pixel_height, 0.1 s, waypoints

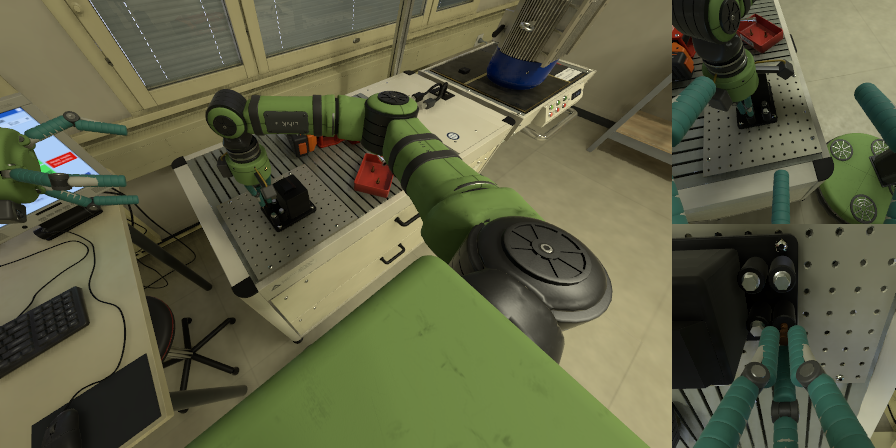R -188 449 382, 0 100 0, -39 0 -92, 9. L -284 216 235, 81 43 40, 57 -39 -72, 102. Camera 521, 0 83 56, 100 0 0

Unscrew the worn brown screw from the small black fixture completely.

R263198072500513500514 L130170305
